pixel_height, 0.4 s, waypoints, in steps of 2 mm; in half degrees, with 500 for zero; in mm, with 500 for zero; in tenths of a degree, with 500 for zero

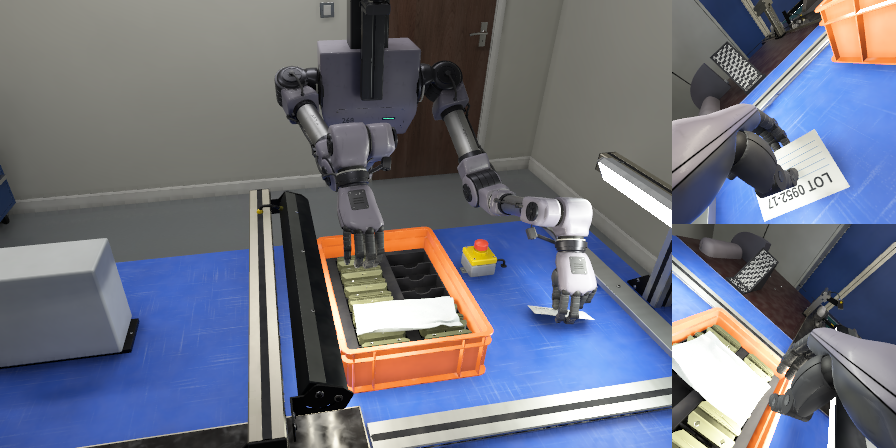R 53 557 786, -2 100 -1, 26 -1 -97, 30, tips 15 25 124, 22 69 125, 5 69 125, -13 69 121, -33 70 110. L 495 761 843, 0 100 -2, 9 2 100, 30, tips 15 -26 123, 23 -72 125, 5 -71 125, -12 -42 58, -27 -39 53. Base. Camera 1645, -1 53 85, 100 2 0

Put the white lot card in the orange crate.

R366254544500500500501t500500500i500500500r500500500l500500500 L559307446500500500481t500491501i499512500m500512500r500502508l501501506 B500500500
